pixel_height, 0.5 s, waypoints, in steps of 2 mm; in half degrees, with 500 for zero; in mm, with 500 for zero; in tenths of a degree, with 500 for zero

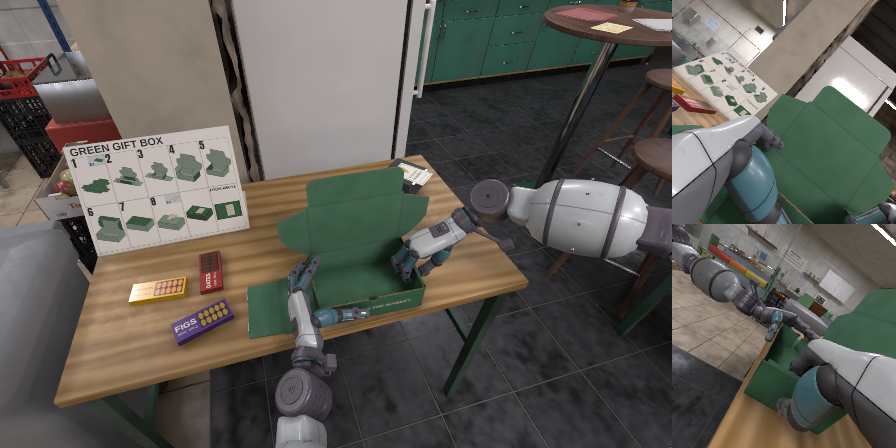R 183 683 545, -21 98 -4, -96 -22 -18, 3, tips 21 51 150, 29 74 153, 6 75 153. L -11 649 498, 61 13 78, 73 28 -62, 119, tips 20 37 140, 30 -128 154, 1 -137 151. Base. Camera 1505, -1 68 73, 100 1 0

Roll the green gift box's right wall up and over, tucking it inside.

R413274411500500501497t501521491i500479491m501488494 L334283426498500498500t500501500i500498500m510512506 B500500500
